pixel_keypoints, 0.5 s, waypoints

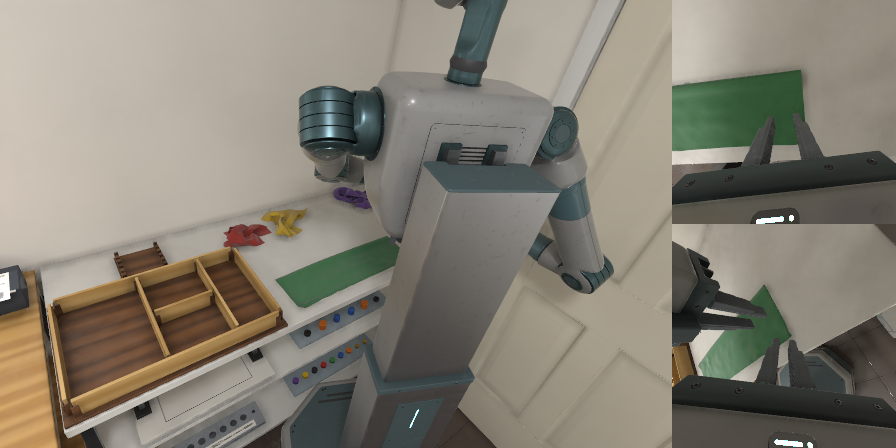R 330 84 1373, -65 50 57, 73 61 31, 16. L 231 63 1416, -19 84 51, 77 -19 61, 33. Base. Camera 855, 12 -82 -56

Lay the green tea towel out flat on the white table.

L573483515568520514559524515 B500500500
